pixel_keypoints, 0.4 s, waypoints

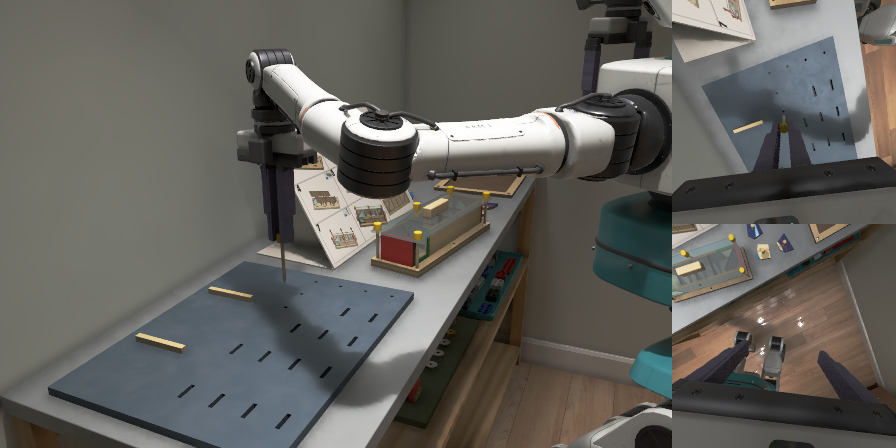R 557 -243 1204, 2 94 34, 88 -18 45, 128. L -90 15 970, 3 96 28, 79 15 -59, 15. Base. Camera 483, -2 -94 -34

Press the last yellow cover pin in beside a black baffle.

R780227500 L471353520478462525470460515 B500500500
